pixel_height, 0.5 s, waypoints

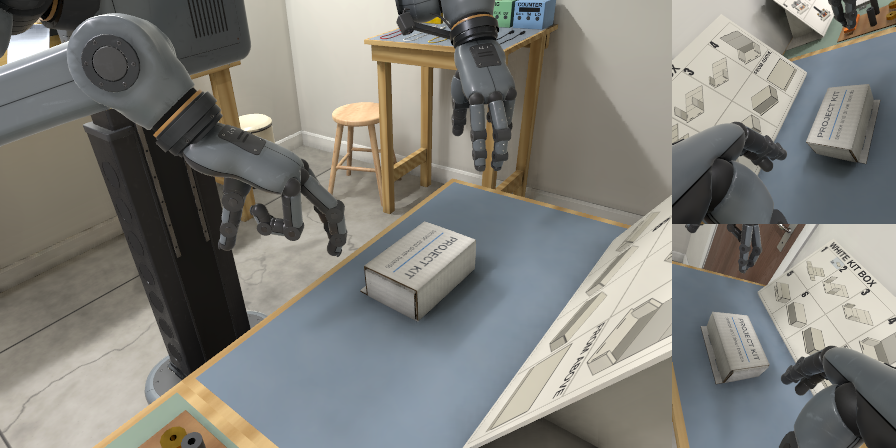R -83 277 434, 0 100 0, 100 0 -9, 96, tips 17 -12 122, 29 104 124, 6 106 125, -13 40 67. L 173 285 662, 0 100 4, -15 -4 99, 96, tips 16 12 122, 29 -105 124, 6 -105 125, -13 -40 66. Base. Camera 418, -4 52 85, 100 8 0

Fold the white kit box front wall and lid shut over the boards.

done
